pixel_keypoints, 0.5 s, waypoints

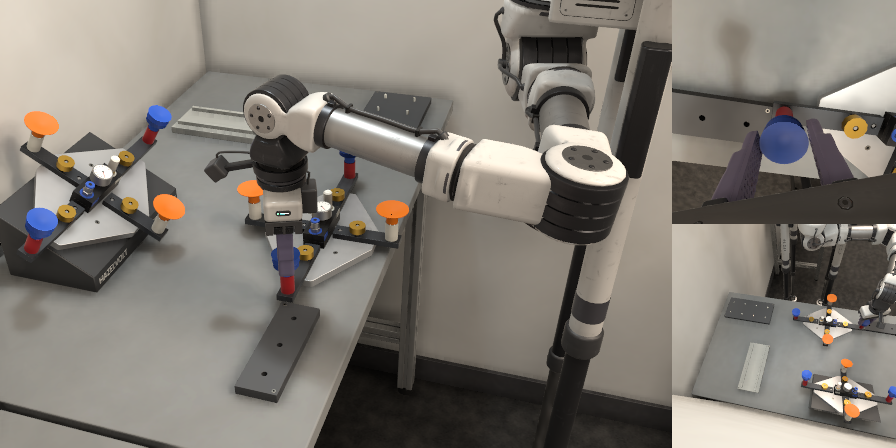R -69 44 1058, 1 83 56, -9 -56 83, 42. Base. Camera 1573, -1 -83 -56

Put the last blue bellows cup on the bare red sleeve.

R445422493450557490448514496 B500500500
